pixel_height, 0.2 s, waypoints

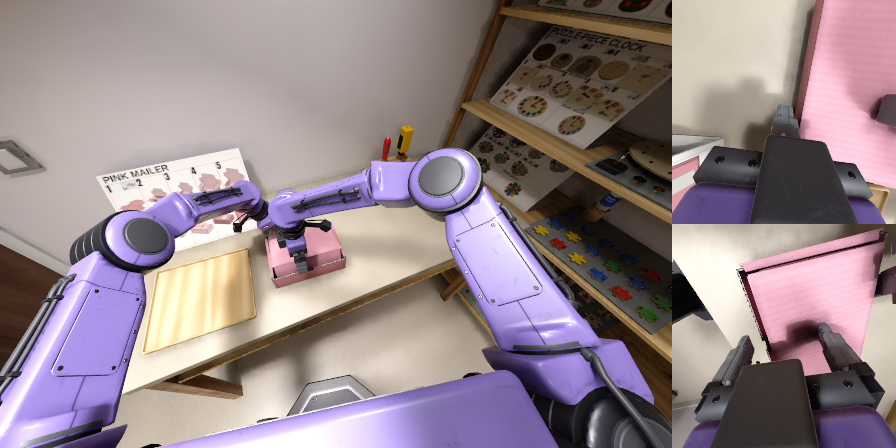R -113 586 367, 0 100 1, -30 -1 95, 94. L -191 635 496, 36 93 11, 30 0 -95, 0. Base. Camera 693, 0 77 64, 100 0 0

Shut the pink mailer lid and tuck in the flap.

R298257099499500500500 L282231058500500500501 B500500500
